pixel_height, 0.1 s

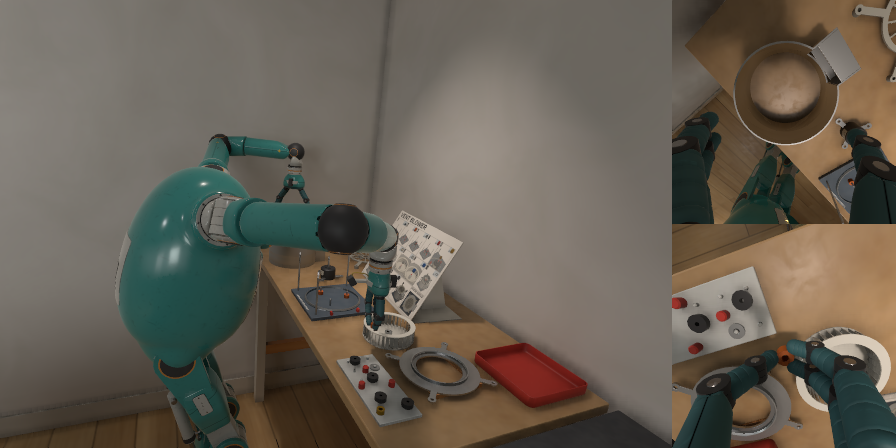R 142 519 990, 1 100 2, -14 -2 99, 7, tips 0 -14 145, 12 11 146, -12 10 147. L -148 391 1667, 0 100 0, 95 0 -32, 126, tips 0 75 145, 12 -74 147, -12 -74 147. Base. Camera 615, 2 25 97, 100 -8 0

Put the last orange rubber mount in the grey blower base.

R365308102500468500493t500509496i500495498m500493497 L292208225
